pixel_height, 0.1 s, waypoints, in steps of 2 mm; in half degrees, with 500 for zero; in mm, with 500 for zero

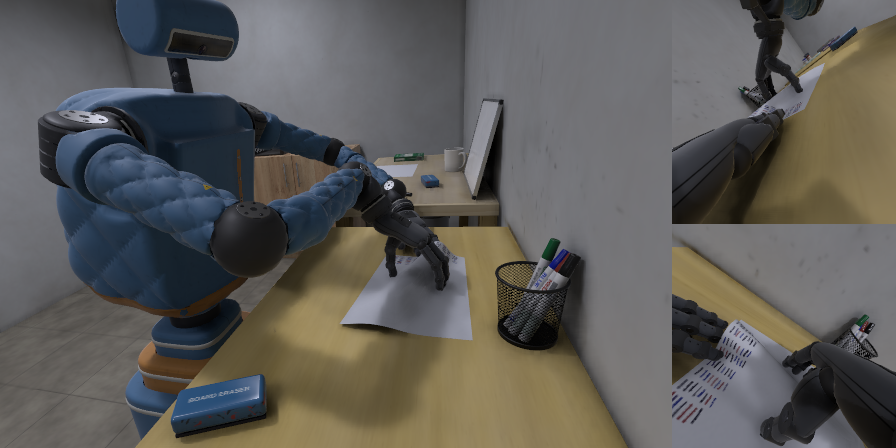R 122 334 648, 0 100 0, 91 1 -42, 83, tips 19 8 124, 29 106 123, 6 108 125, -18 107 121. L 159 393 830, 7 93 -35, -18 36 92, 28, tips 58 -103 74, 33 -143 97, 6 -153 102, -22 -144 97. Camera 1100, -3 32 95, 100 9 0

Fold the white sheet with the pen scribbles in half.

R409275379500499501495t501504500i500500500m500496501r500500500 L412260354500500500501t500500500i500500500m500500500r500500500
